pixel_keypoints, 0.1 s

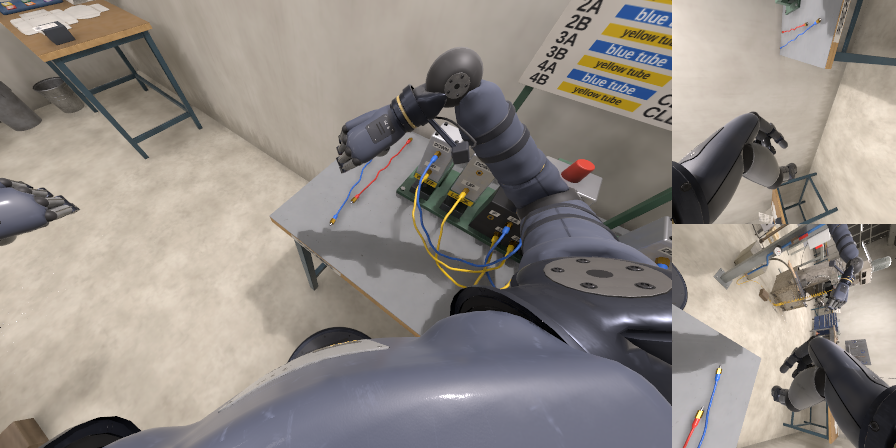R 35 -127 480, -27 10 96, -84 47 -29, 12, tips 15 28 124, 15 66 125, 7 44 75, -10 40 66, -21 39 60. L -486 -13 387, -44 -10 89, -78 53 -32, 15, tips 15 -26 124, 15 -67 125, 6 -43 74, -10 -40 66, -21 -39 60. Base. Camera 605, 0 -53 -85

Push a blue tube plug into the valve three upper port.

R540371502520407500510414504t501500500i500500500m500500500r500500500l500500500 L156496503t500499500i500500500m500500500r500500500l500500500 B509500500
